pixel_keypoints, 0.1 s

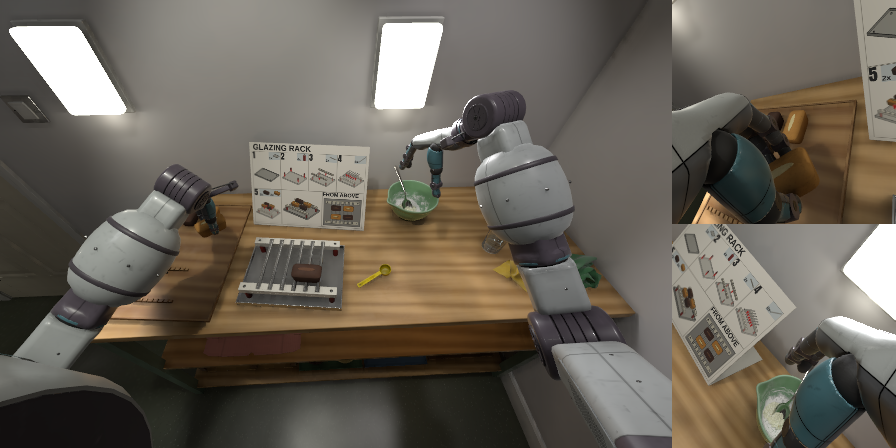R 239 -134 734, 0 68 73, -43 -66 62, 119, tips 21 -14 152, 30 130 154, 6 130 155. L -381 -2 786, -1 68 74, 60 59 -53, 40, tips 21 -29 153, 34 -90 154, 9 -90 155. Base. Camera 726, 0 -68 -73

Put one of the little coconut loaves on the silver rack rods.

R594370499598450499568410499t500500500i500500500m500500500 L375465466390517471388502467t501493498i500504499m500503499 B500500500
